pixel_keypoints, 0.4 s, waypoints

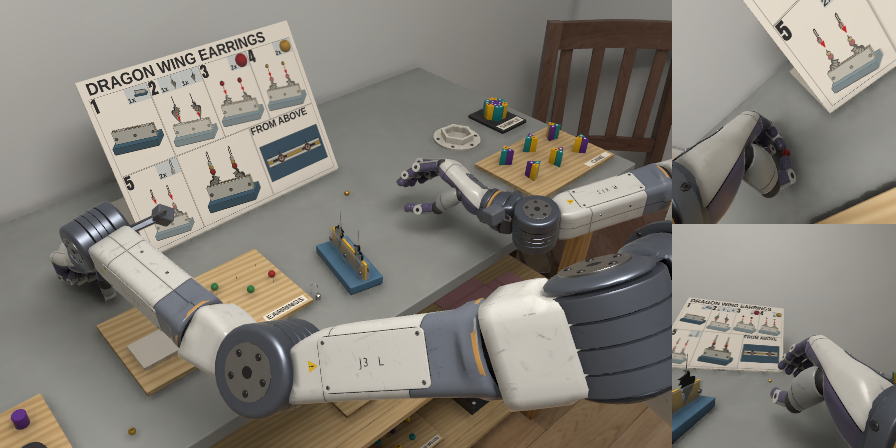R 125 -52 1139, -81 25 54, -19 -97 16, 30, tips 15 25 124, 21 69 125, 4 69 125, -12 70 122, -27 72 109. L -373 101 1052, -5 76 65, 63 53 -57, 4, tips 18 -32 106, 18 -58 108, 6 -44 74, -10 -41 66, -22 -39 60. Base. Camera 715, 0 -80 -60

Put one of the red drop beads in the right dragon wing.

R635424500574476499568431500t500499500i500500500r500501500l500500500 L253511501269600503264590500t500498499i500504499m500500499r500500499l501500499 B500500500
